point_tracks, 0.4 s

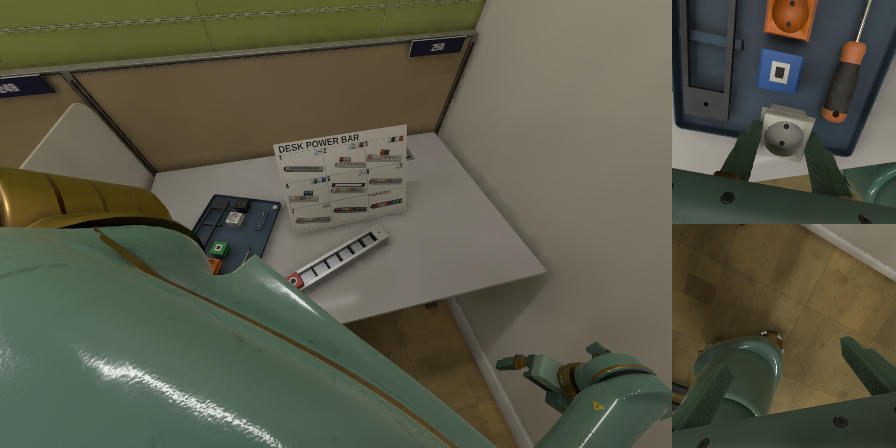R 436 361 508, 0 57 82, 80 50 -35, 110. L -384 185 571, -1 57 82, 98 16 -10, 43. Base. Head 37 56. Camera 1425, 0 -57 -83
0: (575.1, 384.5, 0.409)
1: (498.4, 362.8, 0.530)
2: (561.5, 405.7, 0.485)
10: (152.6, 278.7, 0.473)
11: (195.0, 298.3, 0.568)
12: (172.2, 293.5, 0.574)
base: (0.000, 0.000, 0.000)
head: (0.650, 0.970)

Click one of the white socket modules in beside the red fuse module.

0: (574.9, 384.3, 0.409)
1: (498.3, 362.6, 0.531)
2: (561.4, 405.5, 0.486)
10: (199.2, 266.2, 0.484)
11: (230.1, 289.5, 0.577)
12: (214.0, 280.9, 0.589)
